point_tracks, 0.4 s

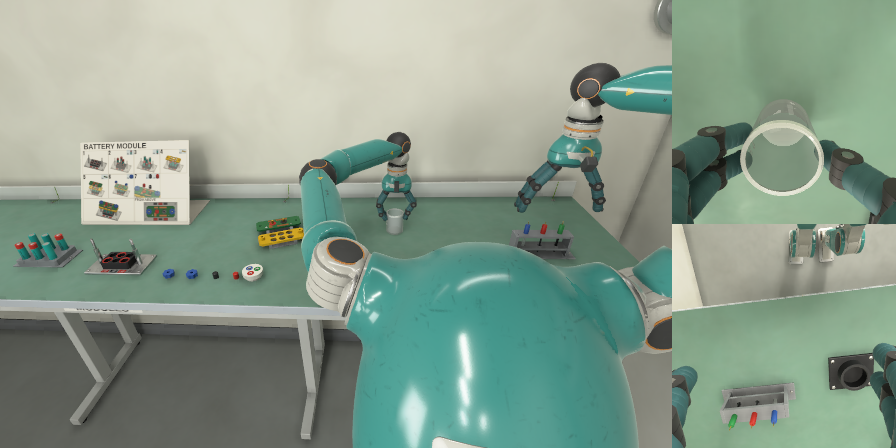R 463 -41 753, 5 86 51, -99 -4 16, 126, tips 0 -75 146, 12 74 147, -12 74 147. L 192 -29 1169, 5 86 51, 99 3 -16, 46, tips 0 32 145, 12 -31 146, -12 -31 147. Camera 645, -5 -86 -51
0: (574.7, 147.5, 0.691)
1: (596.7, 204.1, 0.741)
2: (520.5, 202.2, 0.764)
3: (0.000, -0.075, 0.146)
4: (0.012, 0.074, 0.147)
5: (-0.012, 0.074, 0.147)
10: (395.8, 179.9, 1.108)
11: (404.8, 214.4, 1.164)
12: (384.2, 213.7, 1.174)
13: (0.000, 0.032, 0.145)
14: (0.012, -0.031, 0.146)
15: (-0.012, -0.031, 0.147)

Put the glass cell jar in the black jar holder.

0: (574.8, 147.5, 0.691)
1: (596.8, 204.1, 0.741)
2: (520.5, 202.3, 0.764)
10: (397.0, 170.2, 1.091)
11: (403.8, 205.6, 1.148)
12: (387.6, 205.2, 1.156)
13: (0.000, 0.014, 0.141)
14: (0.012, -0.017, 0.143)
15: (-0.012, -0.017, 0.143)
